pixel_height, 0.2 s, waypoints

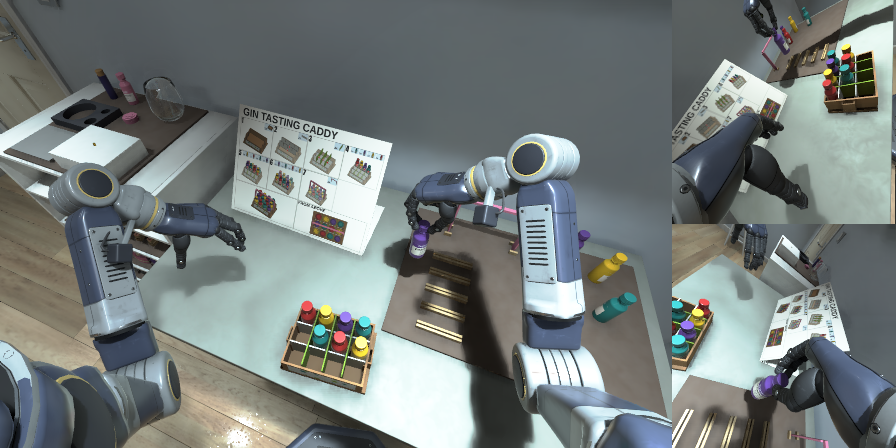R 174 481 388, 0 100 1, -82 -1 57, 15, tips 16 32 124, 24 61 126, 6 63 125, -10 43 56, -22 42 51. L -249 528 351, 0 100 0, -92 0 -39, 96, tips 15 12 123, 21 -106 124, 4 -106 125, -13 -107 122, -28 -104 102. Base. Camera 711, 0 78 63, 100 0 0

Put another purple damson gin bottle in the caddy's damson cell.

R404234233500506501485t501510497i499496499m500494497r501499500l500500500 L211253183500498500500 B501500500
